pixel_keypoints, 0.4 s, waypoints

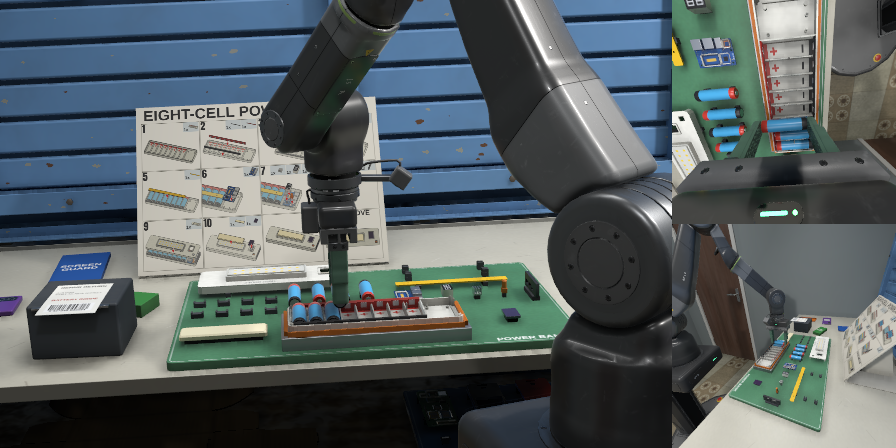R 4 81 1235, 4 96 26, 6 26 -96, 64. Camera 476, -4 -97 -26

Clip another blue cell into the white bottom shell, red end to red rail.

R507464489509584485513609494
